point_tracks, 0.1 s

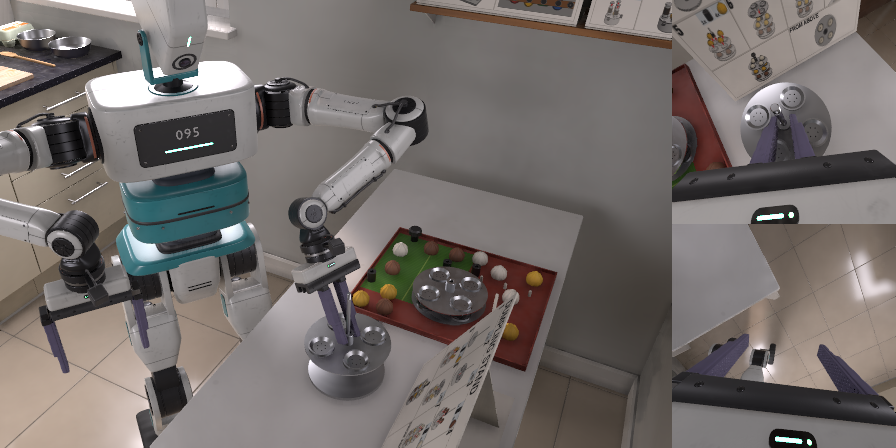R -417 230 1107, -2 83 56, -89 24 -38, 128. L 23 221 1229, 30 94 18, -77 35 -53, 22. Base. Camera 1758, 2 -83 -56
0: (90.6, 300.3, 1.039)
1: (145.8, 337.8, 1.135)
2: (60.9, 363.8, 1.079)
10: (328.4, 278.2, 1.207)
11: (338.7, 337.9, 1.218)
12: (354.5, 328.5, 1.240)
base: (0.000, 0.000, 0.000)

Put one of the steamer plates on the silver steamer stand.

0: (90.6, 300.2, 1.039)
1: (145.8, 337.6, 1.135)
2: (60.8, 363.7, 1.079)
10: (328.7, 285.0, 1.219)
11: (340.3, 343.3, 1.231)
12: (353.3, 335.5, 1.249)
